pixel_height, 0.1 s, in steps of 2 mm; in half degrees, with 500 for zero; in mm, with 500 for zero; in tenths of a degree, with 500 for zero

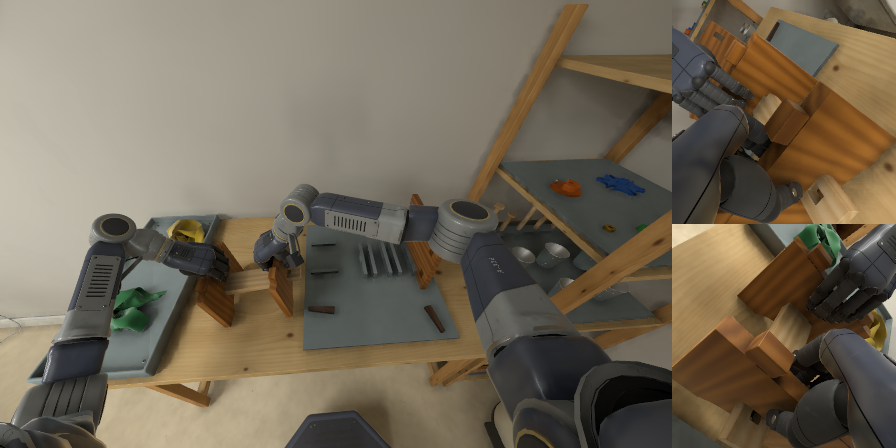R -152 508 357, 12 98 17, -98 15 -13, 12, tips 14 30 124, 22 57 125, 4 57 125, -12 56 121, -28 56 109. L -323 529 337, 15 97 20, -99 13 10, 12, tips 15 -32 125, 19 -60 127, 4 -59 125, -13 -55 122, -27 -54 110. Base. Camera 1493, 0 70 72, 100 0 0

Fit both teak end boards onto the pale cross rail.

R282267490499502507488t504533486i498483493m501491496r500496498l501499500 L221274484500502509488t500470488i501526489m501504498r501503499l500500500 B500500500
